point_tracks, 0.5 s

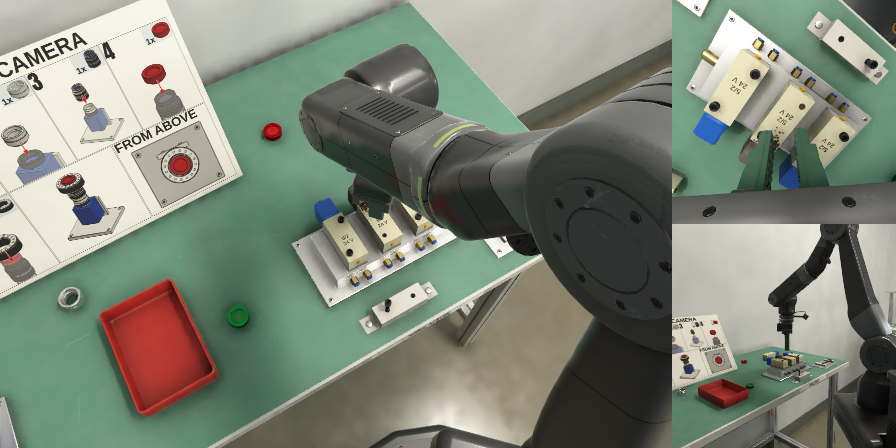R 60 -29 758, 1 48 88, -33 83 -45, 18. Base. Camera 1594, -1 -47 -88
0: (384.7, 149.9, 0.653)
1: (382.7, 190.9, 0.766)
2: (374.7, 213.2, 0.749)
base: (0.000, 0.000, 0.000)

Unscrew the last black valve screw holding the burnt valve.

0: (379.4, 142.1, 0.687)
1: (383.6, 184.8, 0.798)
2: (365.6, 200.8, 0.786)
